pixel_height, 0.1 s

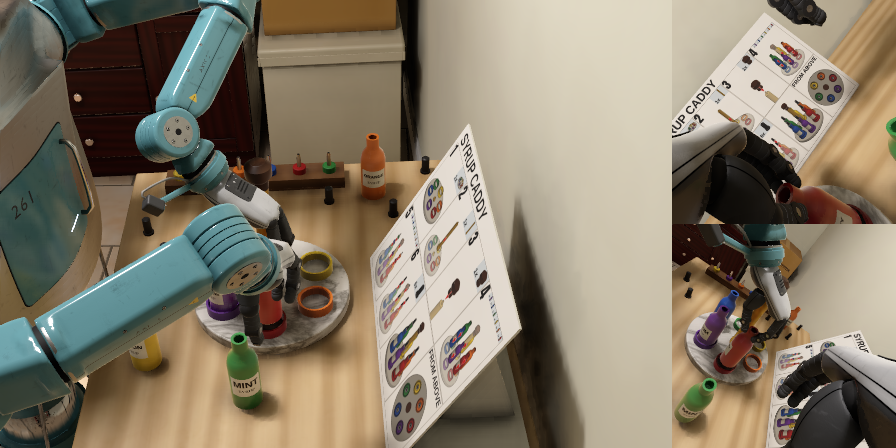R -108 779 773, 0 100 0, 33 0 94, 59, tips 15 10 124, 21 84 125, 4 84 125. L -139 862 969, 5 100 4, -98 4 21, 13, tips 16 -32 124, 24 -60 125, 6 -61 125. Base. Camera 1026, -2 64 77, 100 4 0

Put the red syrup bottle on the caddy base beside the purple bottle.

R269312247500500500501t500501500i500500500m500500500 L260255164500500500487t502482494i498509497m500509496 B500500500
